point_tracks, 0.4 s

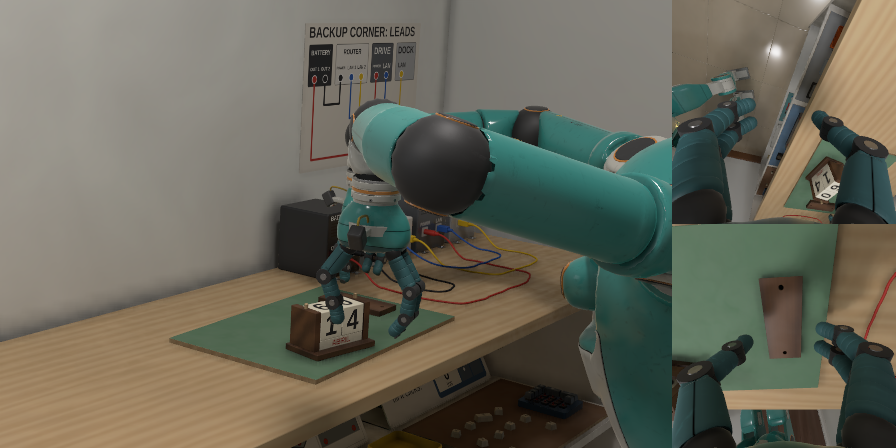R 40 80 1956, -5 98 21, 56 -15 82, 69, tips 0 -43 145, 12 42 147, -12 42 147. L 39 115 1380, -6 97 22, -93 -13 34, 61, tips 0 40 145, 12 -39 146, -12 -38 146. Camera 564, 5 -98 -21
0: (361.5, 201.2, 1.931)
1: (343.7, 273.2, 1.919)
2: (371.4, 264.1, 1.992)
3: (0.000, -0.043, 0.145)
4: (0.012, 0.042, 0.147)
5: (-0.012, 0.042, 0.147)
10: (373.2, 221.7, 1.354)
11: (336.2, 311.5, 1.394)
12: (398.5, 321.8, 1.366)
13: (0.000, 0.040, 0.145)
14: (0.012, -0.039, 0.146)
15: (-0.012, -0.038, 0.146)

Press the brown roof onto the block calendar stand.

0: (361.5, 201.4, 1.930)
1: (343.7, 273.5, 1.919)
2: (371.6, 264.3, 1.992)
3: (0.000, -0.044, 0.145)
4: (0.012, 0.043, 0.147)
5: (-0.012, 0.043, 0.147)
10: (372.9, 222.8, 1.351)
11: (336.0, 313.1, 1.390)
12: (398.8, 323.2, 1.363)
15: (-0.012, -0.039, 0.146)
